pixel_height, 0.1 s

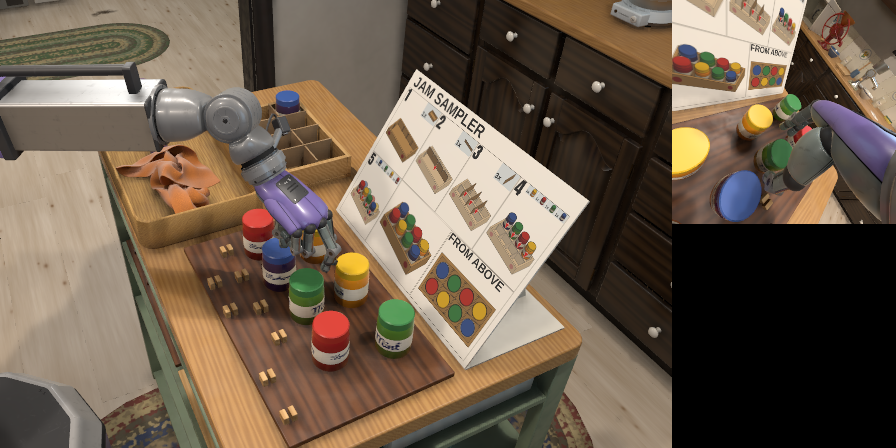R -29 649 739, 0 100 0, 83 0 -55, 66, tips 15 7 122, 24 88 123, 6 88 123, -9 31 78, -18 32 70. Base. Camera 769, 1 63 78, 100 -2 0

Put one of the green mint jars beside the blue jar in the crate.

R306265113499500500501t500500500i500501500m500501500r500500499l500500501 B500500500
